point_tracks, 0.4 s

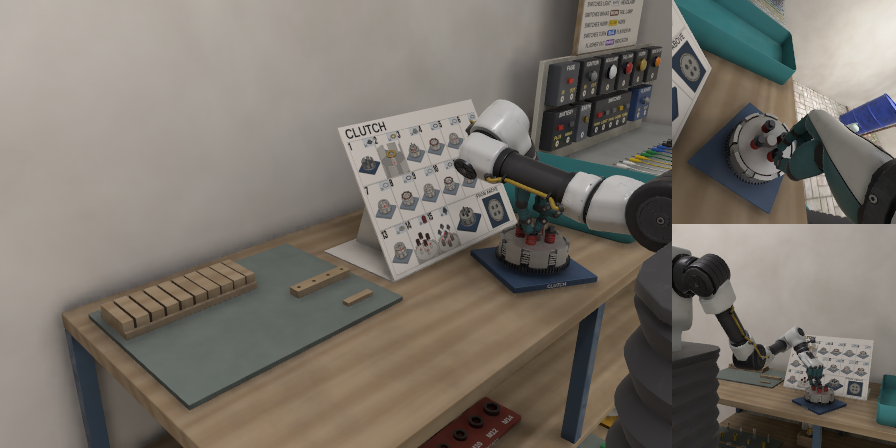R 362 4 1098, 1 93 38, 94 -14 32, 1, tips 14 35 124, 16 57 125, 7 45 63, -11 43 56, -22 42 51. Base. Camera 512, -1 -93 -37
0: (541.0, 161.8, 1.052)
1: (528.1, 225.9, 1.094)
2: (537.7, 224.3, 1.101)
3: (0.014, 0.035, 0.124)
4: (0.016, 0.057, 0.125)
5: (0.007, 0.045, 0.063)
6: (-0.011, 0.043, 0.056)
7: (-0.022, 0.042, 0.051)
base: (0.000, 0.000, 0.000)

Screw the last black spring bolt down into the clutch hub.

0: (540.9, 160.2, 1.053)
1: (529.3, 225.4, 1.090)
2: (536.3, 222.0, 1.105)
3: (0.014, 0.032, 0.124)
4: (0.016, 0.059, 0.125)
7: (-0.022, 0.041, 0.051)
